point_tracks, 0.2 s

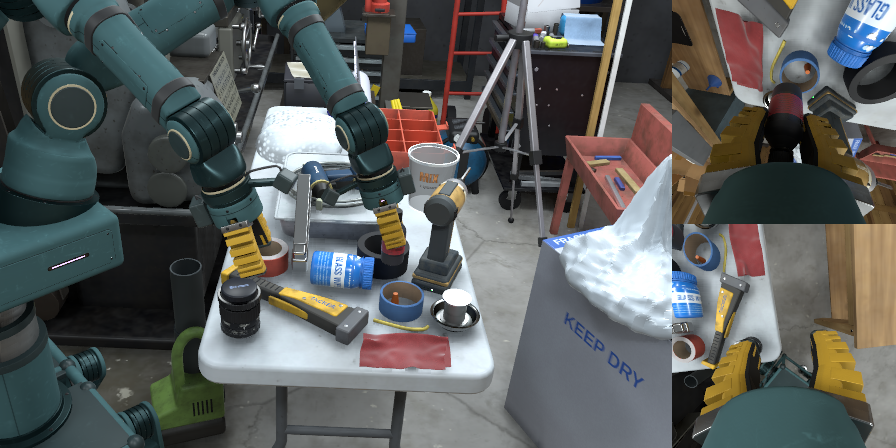R -114 42 958, 30 82 48, -1 51 -86, 54. L 100 15 1160, 30 86 42, 3 -45 89, 35. Camera 772, 4 -86 -51
0: (223.0, 180.6, 0.901)
1: (258.0, 239.0, 0.990)
2: (252.2, 267.2, 0.927)
10: (373.9, 170.0, 1.109)
11: (392.4, 224.8, 1.184)
12: (394.0, 239.5, 1.135)

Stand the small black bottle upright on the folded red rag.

0: (223.1, 180.7, 0.901)
1: (258.0, 239.3, 0.990)
2: (252.3, 267.0, 0.927)
10: (379.7, 193.2, 1.075)
11: (398.7, 249.4, 1.146)
12: (400.2, 262.7, 1.106)
